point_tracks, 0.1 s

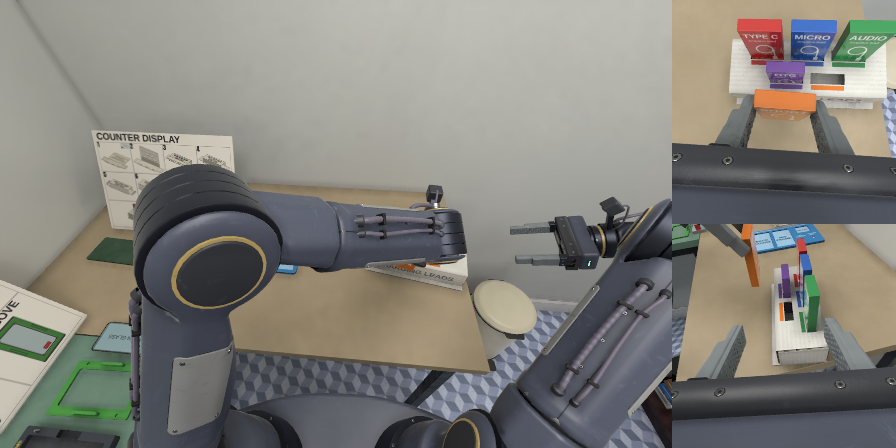R 409 45 618, -88 8 46, 28 -71 65, 76. L 173 49 622, 10 14 98, 95 27 -14, 52. Base. Head 2 47. Camera 1467, 0 -68 -73
0: (587.9, 240.3, 0.562)
1: (521.4, 260.1, 0.586)
2: (514.7, 227.8, 0.649)
10: (422.9, 240.7, 0.504)
11: (427.7, 249.4, 0.617)
12: (395.9, 240.4, 0.627)
base: (0.000, 0.000, 0.000)
head: (0.030, 0.822)

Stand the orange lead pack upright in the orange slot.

10: (441.9, 242.0, 0.505)
11: (445.2, 247.1, 0.617)
12: (415.0, 240.9, 0.629)
